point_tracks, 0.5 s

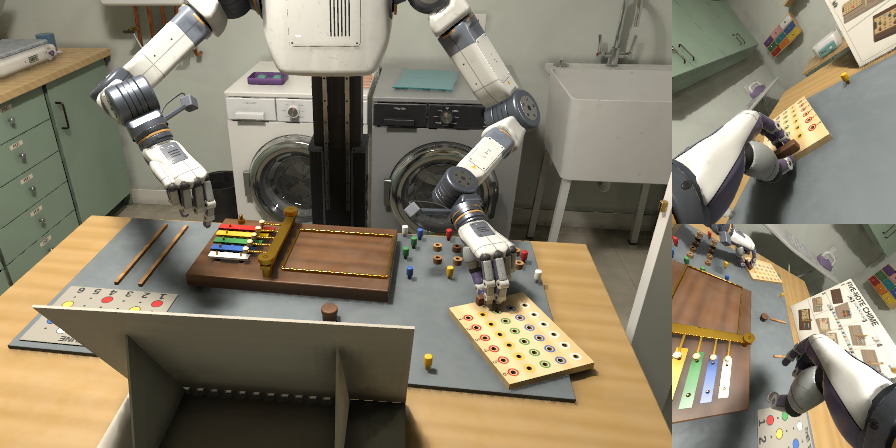R -250 -15 1012, 2 88 48, 78 29 -56, 30, tips 15 16 124, 15 77 125, 6 44 74, -10 40 66, -22 39 59. L 272 131 1020, 14 99 7, -26 -3 97, 11, tips 15 -35 124, 23 -61 125, 6 -61 125, -10 -41 58, -22 -41 52. Base. Camera 1490, -2 -88 -48
0: (184.1, 151.4, 0.954)
1: (185.5, 210.8, 1.026)
2: (203.3, 218.6, 0.998)
3: (0.015, 0.016, 0.124)
4: (0.015, 0.077, 0.125)
5: (0.006, 0.044, 0.074)
6: (-0.010, 0.040, 0.066)
7: (-0.022, 0.039, 0.059)
10: (478.5, 230.1, 1.012)
11: (482.4, 294.8, 1.035)
12: (491.4, 297.5, 1.005)
13: (0.015, -0.035, 0.124)
14: (0.023, -0.061, 0.125)
15: (0.006, -0.061, 0.125)
16: (-0.010, -0.041, 0.058)
17: (-0.022, -0.041, 0.052)
base: (0.000, 0.000, 0.000)

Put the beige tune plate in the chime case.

0: (184.1, 151.4, 0.955)
1: (185.6, 210.7, 1.026)
2: (203.3, 218.5, 0.998)
3: (0.016, 0.016, 0.124)
4: (0.015, 0.078, 0.125)
5: (0.006, 0.043, 0.073)
7: (-0.021, 0.039, 0.059)
10: (478.8, 227.4, 1.009)
11: (484.4, 292.8, 1.027)
12: (490.2, 294.4, 1.007)
13: (0.019, -0.064, 0.111)
14: (0.021, -0.046, 0.119)
15: (0.005, -0.047, 0.118)
16: (-0.011, -0.043, 0.056)
17: (-0.022, -0.041, 0.051)
